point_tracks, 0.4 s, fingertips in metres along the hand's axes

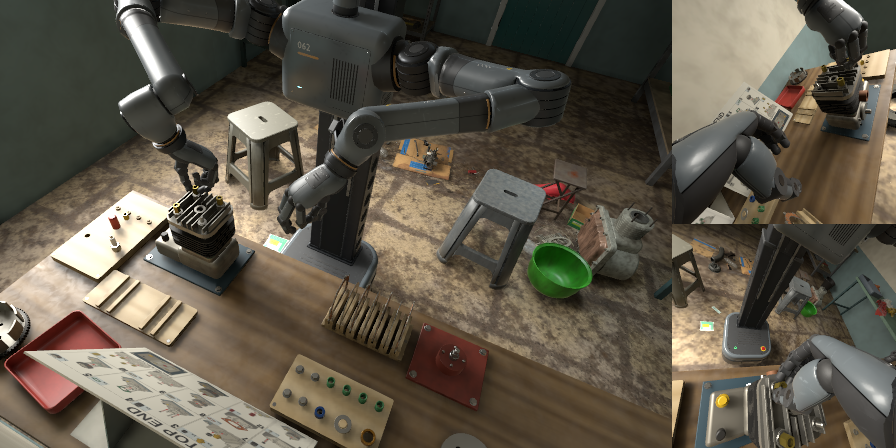R -325 -89 915, -29 73 62, 84 -11 52, 7, tips 17 35 123, 25 59 124, 6 59 125, -13 40 66. L -65 -10 816, -9 68 72, 86 -31 40, 47, tips 17 -15 124, 26 -78 125, 6 -78 125, -13 -40 66. Base. Camera 832, 9 -69 -72
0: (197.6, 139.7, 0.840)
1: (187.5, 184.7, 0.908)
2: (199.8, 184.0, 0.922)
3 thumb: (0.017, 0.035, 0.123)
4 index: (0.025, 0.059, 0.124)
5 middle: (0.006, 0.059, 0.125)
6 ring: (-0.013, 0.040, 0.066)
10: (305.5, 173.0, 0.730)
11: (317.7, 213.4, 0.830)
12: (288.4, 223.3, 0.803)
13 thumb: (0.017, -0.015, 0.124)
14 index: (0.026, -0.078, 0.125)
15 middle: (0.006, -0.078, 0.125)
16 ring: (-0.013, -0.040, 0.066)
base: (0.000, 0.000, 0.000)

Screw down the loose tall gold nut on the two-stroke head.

0: (195.5, 146.0, 0.825)
1: (190.9, 182.1, 0.916)
2: (198.0, 186.6, 0.915)
3 thumb: (0.019, 0.055, 0.117)
4 index: (0.024, 0.052, 0.121)
5 middle: (0.006, 0.046, 0.120)
6 ring: (-0.013, 0.040, 0.062)
10: (305.4, 173.1, 0.730)
11: (317.7, 213.4, 0.830)
12: (288.3, 223.5, 0.803)
13 thumb: (0.016, -0.015, 0.124)
14 index: (0.026, -0.079, 0.125)
15 middle: (0.006, -0.079, 0.125)
